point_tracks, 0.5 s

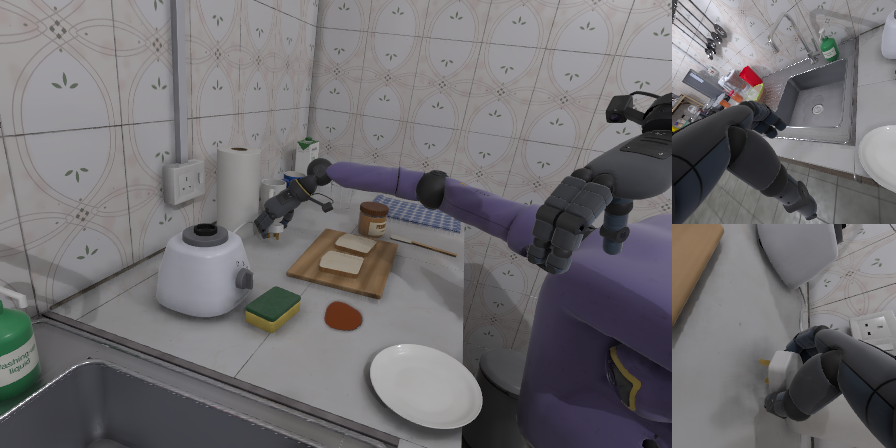R -171 16 1011, -39 69 61, -74 16 -66, 35, tips 16 15 105, 26 66 106, 7 66 106. L 232 23 356, -12 93 36, 89 -7 46, 83, tips 17 11 104, 26 -92 107, 7 -92 107. Camera 436, 12 -92 -36
0: (284.9, 195.8, 0.938)
1: (279.6, 227.1, 1.029)
2: (261.9, 230.7, 0.993)
3: (0.016, 0.015, 0.105)
4: (0.026, 0.066, 0.106)
5: (0.007, 0.066, 0.106)
10: (634.0, 115.6, 0.313)
11: (613.0, 242.0, 0.380)
12: (548.6, 252.8, 0.333)
13: (0.017, 0.011, 0.104)
14: (0.026, -0.092, 0.107)
15: (0.007, -0.092, 0.107)

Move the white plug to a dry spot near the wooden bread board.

0: (284.8, 198.2, 0.945)
1: (277.5, 229.5, 1.032)
2: (264.4, 232.2, 1.005)
3: (0.019, 0.021, 0.105)
4: (0.026, 0.063, 0.106)
5: (0.007, 0.065, 0.106)
10: (634.2, 115.6, 0.313)
11: (612.9, 242.0, 0.380)
12: (548.6, 252.7, 0.333)
